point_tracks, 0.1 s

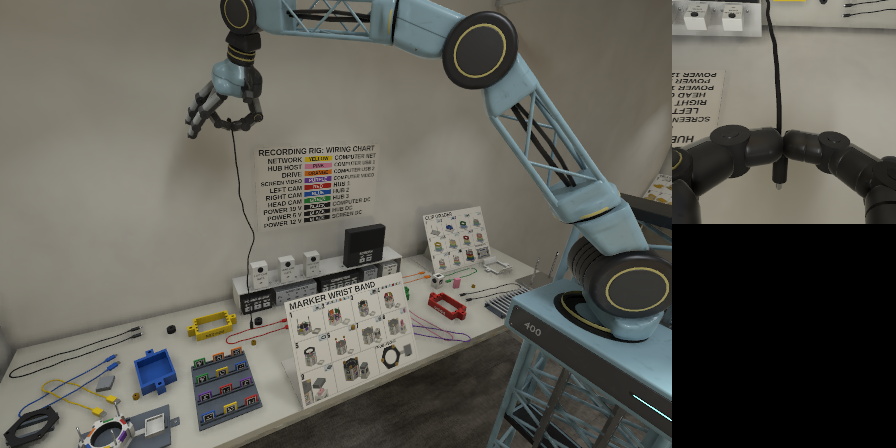R -276 -251 845, -34 68 65, -86 5 -50, 0, tips 0 -12 158, 30 94 177, 0 8 161, -30 94 177. Base. Camera 1636, 5 -92 -39
0: (235.9, 83.2, 0.767)
1: (233.3, 127.6, 0.850)
2: (225.5, 126.8, 0.840)
3: (0.000, -0.012, 0.158)
4: (0.030, 0.094, 0.177)
5: (0.000, 0.008, 0.161)
6: (-0.030, 0.094, 0.177)
base: (0.000, 0.000, 0.000)

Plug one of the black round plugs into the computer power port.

0: (235.8, 83.2, 0.767)
1: (233.3, 127.7, 0.850)
2: (225.4, 126.9, 0.840)
3: (0.000, -0.007, 0.155)
5: (0.000, 0.000, 0.156)
base: (-0.045, 0.000, 0.004)
